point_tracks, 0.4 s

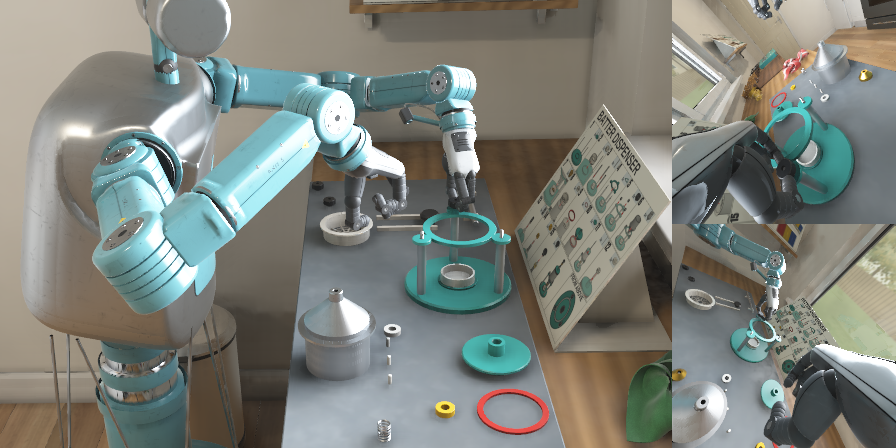R 57 1 1321, 3 89 45, 78 -30 55, 13, tips 17 27 106, 17 67 108, 6 43 74. L 218 -30 1694, 3 89 45, -19 -44 88, 10, tips 18 -29 107, 18 -63 108, 6 -43 68. Base. Camera 865, -3 -89 -45
0: (374.5, 143.7, 1.267)
1: (366.4, 227.2, 1.312)
2: (384.5, 220.1, 1.330)
3: (0.017, 0.027, 0.106)
4: (0.017, 0.067, 0.108)
5: (0.006, 0.043, 0.074)
10: (458.8, 144.3, 1.640)
11: (454.2, 203.1, 1.707)
12: (459.3, 210.0, 1.681)
13: (0.018, -0.029, 0.107)
14: (0.018, -0.063, 0.108)
15: (0.006, -0.043, 0.068)
base: (0.000, 0.000, 0.000)

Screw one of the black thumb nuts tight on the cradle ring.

0: (374.6, 143.9, 1.267)
1: (366.4, 227.4, 1.312)
2: (384.5, 220.3, 1.330)
5: (0.006, 0.044, 0.074)
10: (458.4, 145.4, 1.638)
11: (458.6, 205.3, 1.700)
12: (454.5, 209.8, 1.684)
13: (0.018, -0.033, 0.105)
14: (0.019, -0.056, 0.105)
15: (0.006, -0.044, 0.064)
